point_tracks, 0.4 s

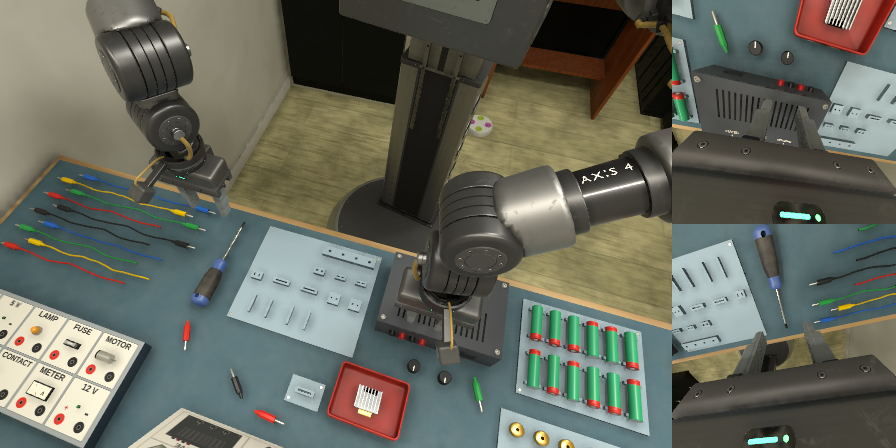R -228 -35 691, 1 53 85, -95 -27 18, 52. L 145 153 625, 2 52 85, -95 -26 18, 34. Base. Camera 719, -2 -53 -85
0: (185.0, 158.8, 0.589)
1: (226.1, 208.9, 0.685)
2: (190.3, 198.4, 0.698)
10: (440.8, 290.3, 0.522)
11: (408.4, 312.7, 0.630)
12: (441.4, 322.7, 0.620)
base: (0.000, 0.000, 0.000)

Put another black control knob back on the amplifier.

0: (185.0, 158.9, 0.589)
1: (226.1, 208.9, 0.685)
2: (190.3, 198.5, 0.698)
10: (437.0, 330.6, 0.509)
11: (404.5, 346.7, 0.616)
12: (438.2, 357.6, 0.606)
